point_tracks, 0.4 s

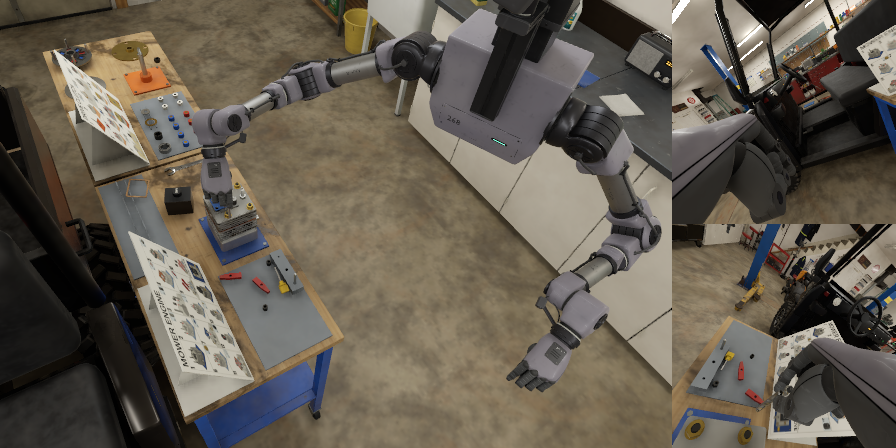R -306 -61 1294, -9 62 78, 22 78 -59, 0, tips 15 39 124, 21 57 125, 5 44 67, -12 41 59, -27 39 53. L 410 356 1070, -39 70 60, 58 -32 75, 0, tips 21 -44 80, 20 -47 125, 5 -44 74, -11 -40 66, -27 -37 60. Base. Camera 1256, 9 -61 -78
0: (221.2, 171.0, 1.200)
1: (225.4, 198.6, 1.300)
2: (226.0, 203.9, 1.288)
3: (0.015, 0.039, 0.124)
4: (0.021, 0.057, 0.125)
5: (0.005, 0.044, 0.067)
6: (-0.012, 0.041, 0.059)
7: (-0.027, 0.039, 0.053)
10: (546.5, 349.0, 0.998)
11: (513.5, 374.5, 1.077)
12: (510.9, 379.4, 1.062)
13: (0.021, -0.044, 0.080)
14: (0.020, -0.047, 0.125)
15: (0.005, -0.044, 0.074)
16: (-0.011, -0.040, 0.066)
17: (-0.027, -0.037, 0.060)
base: (0.000, 0.000, 0.000)

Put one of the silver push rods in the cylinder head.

0: (205.8, 158.3, 1.220)
1: (211.0, 186.3, 1.320)
2: (211.5, 191.5, 1.308)
3: (0.016, 0.044, 0.122)
4: (0.021, 0.051, 0.123)
6: (-0.011, 0.041, 0.059)
10: (546.5, 349.0, 0.997)
11: (513.6, 374.5, 1.077)
12: (511.0, 379.4, 1.062)
13: (0.021, -0.045, 0.081)
14: (0.021, -0.047, 0.125)
